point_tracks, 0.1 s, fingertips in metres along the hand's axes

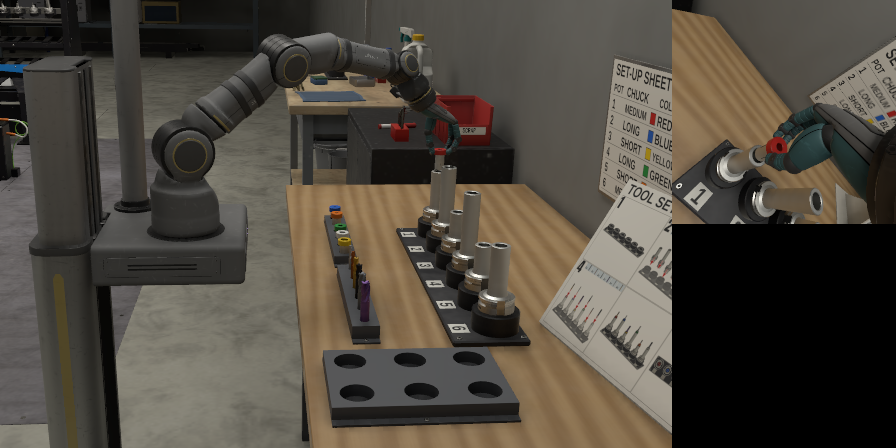R 241 -171 1878, -2 95 30, 98 -4 18, 21, tips 14 21 105, 21 53 105, 6 55 105. Base. Camera 616, 2 -95 -30
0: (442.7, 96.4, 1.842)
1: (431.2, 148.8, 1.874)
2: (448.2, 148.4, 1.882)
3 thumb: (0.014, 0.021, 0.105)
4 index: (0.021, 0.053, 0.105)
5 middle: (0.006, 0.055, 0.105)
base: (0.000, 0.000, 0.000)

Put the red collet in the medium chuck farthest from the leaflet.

0: (442.8, 99.6, 1.844)
1: (434.4, 151.9, 1.878)
2: (445.2, 151.6, 1.882)
3 thumb: (0.015, 0.033, 0.102)
4 index: (0.019, 0.047, 0.104)
5 middle: (0.006, 0.050, 0.103)
